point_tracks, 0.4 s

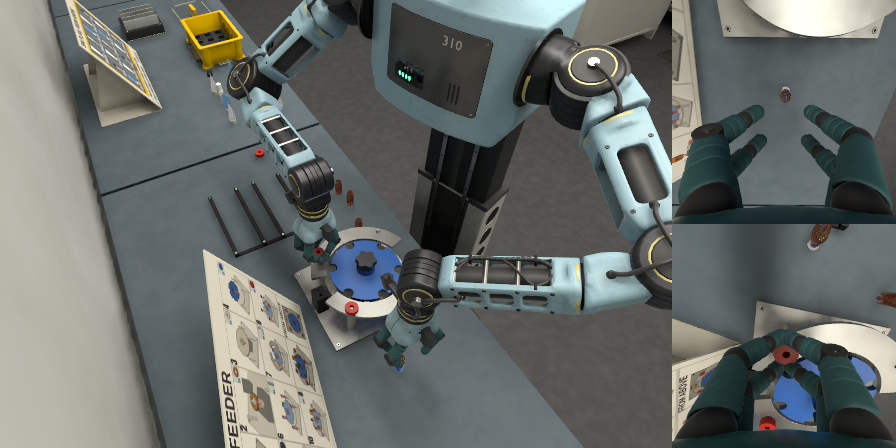R -41 63 1015, 2 65 76, 77 -49 40, 0, tips 19 -3 130, 19 3 130, -19 6 129, -19 -5 130. L 129 224 845, 2 65 76, 89 -36 29, 40, tips 19 28 131, 19 -29 131, -19 -28 131, -19 28 131. Base. Camera 1753, -2 -65 -76
0: (313.0, 215.0, 0.924)
1: (312.5, 254.0, 1.011)
2: (319.8, 249.3, 1.019)
3: (0.019, -0.003, 0.130)
4: (0.019, 0.003, 0.130)
5: (-0.019, 0.006, 0.129)
6: (-0.019, -0.005, 0.130)
10: (413.1, 312.9, 0.754)
11: (419.7, 339.1, 0.854)
12: (391.6, 353.6, 0.836)
13: (0.019, 0.028, 0.131)
14: (0.019, -0.029, 0.131)
15: (-0.019, -0.028, 0.131)
16: (-0.019, 0.028, 0.131)
base: (0.000, 0.000, 0.000)

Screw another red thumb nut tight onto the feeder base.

0: (313.2, 214.4, 0.926)
1: (311.8, 250.5, 1.018)
2: (320.8, 251.5, 1.016)
3: (0.019, 0.004, 0.127)
4: (0.019, -0.006, 0.125)
5: (-0.019, -0.004, 0.125)
6: (-0.019, 0.007, 0.124)
10: (413.0, 312.7, 0.754)
11: (419.6, 339.0, 0.854)
12: (391.6, 353.4, 0.836)
